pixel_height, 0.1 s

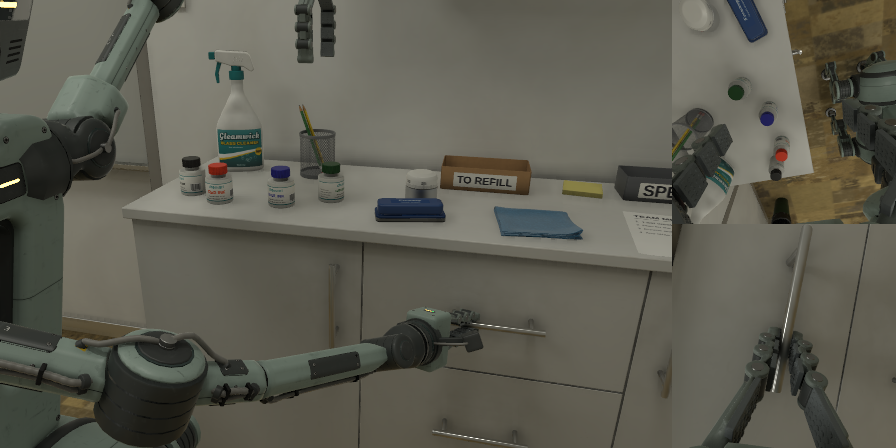R 225 494 825, 64 25 73, -7 96 -27, 11. L -30 75 947, 0 100 0, -25 0 -97, 116. Camera 577, 0 36 93, 100 0 0

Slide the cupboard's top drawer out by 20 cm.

R467325080500500500489 L316059502
